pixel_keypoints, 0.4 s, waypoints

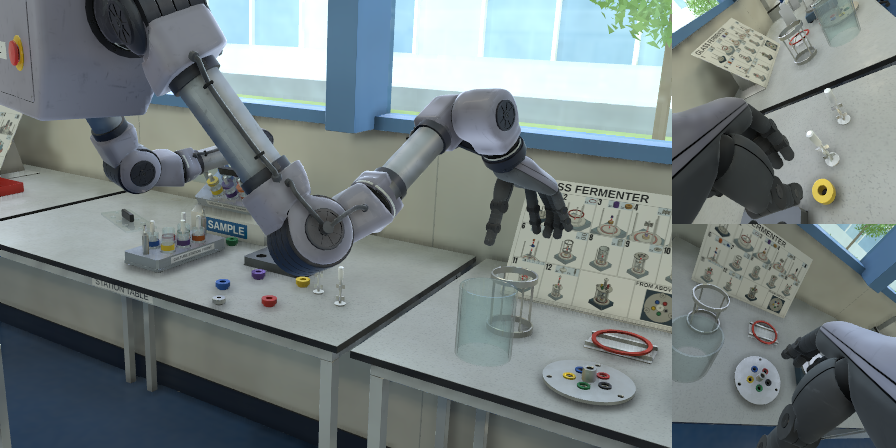R 290 15 1164, -3 96 27, 84 -12 53, 96, tips 15 -12 123, 26 105 124, 5 106 125, -16 106 122, -40 102 103. L -94 26 1731, 6 97 25, -99 3 14, 24, tips 15 -27 124, 22 -67 125, 5 -66 125, -11 -40 66, -27 -38 59. Base. Camera 1425, 3 -96 -27

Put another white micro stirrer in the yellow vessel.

R686402500652520500703506500t500500500i500500500m500500500r500500500l500500500 L478458480474532481489532479t500500500m500501500r500500500l500500500 B500500500
